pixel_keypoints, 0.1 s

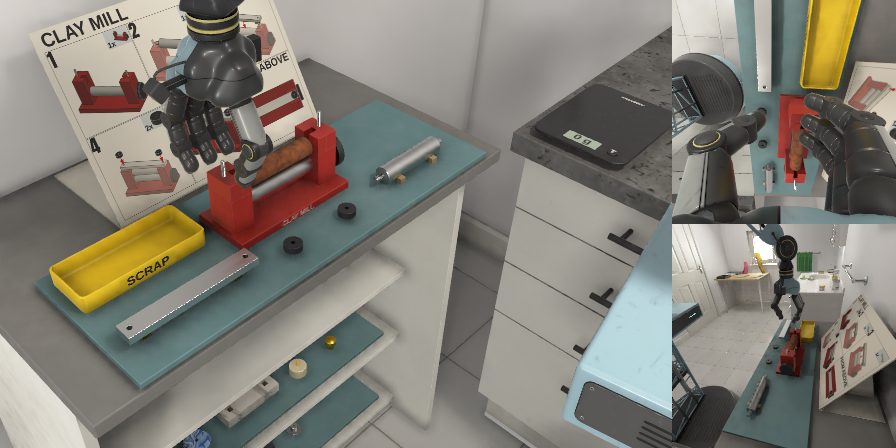R -143 -84 990, -2 77 63, -72 -45 53, 47, tips 0 -37 176, 30 34 178, 0 34 178, -30 34 178. Camera 736, 1 -77 -63

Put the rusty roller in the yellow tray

R407248544430385541395354542t500500500i500500500m500499500r500500500
